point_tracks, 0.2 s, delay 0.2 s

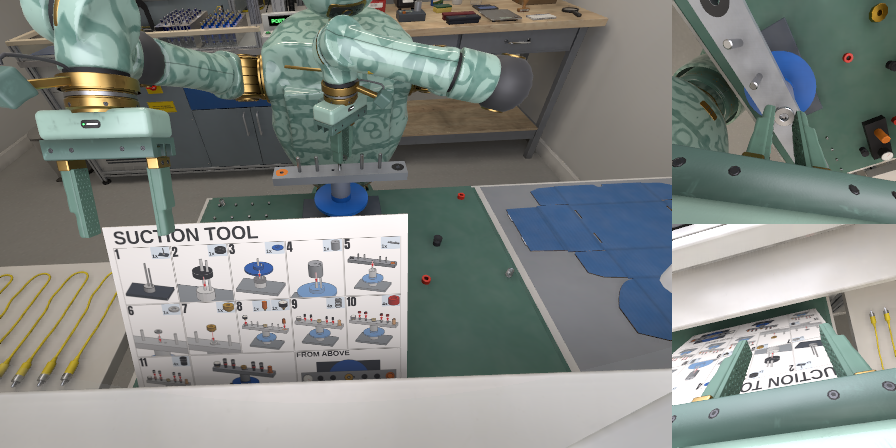R -234 1 363, 3 97 25, -100 3 1, 75. L 13 -149 691, 4 72 70, -63 56 -54, 21. Base. Camera 577, -5 -72 -70
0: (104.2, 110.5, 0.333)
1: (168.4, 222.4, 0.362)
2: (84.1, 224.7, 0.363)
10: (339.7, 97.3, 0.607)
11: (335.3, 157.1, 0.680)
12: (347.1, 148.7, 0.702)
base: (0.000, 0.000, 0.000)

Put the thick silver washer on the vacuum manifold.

0: (104.4, 110.5, 0.333)
1: (168.6, 222.5, 0.362)
2: (84.3, 224.7, 0.363)
10: (336.0, 98.6, 0.620)
11: (335.1, 155.1, 0.698)
12: (340.8, 151.0, 0.709)
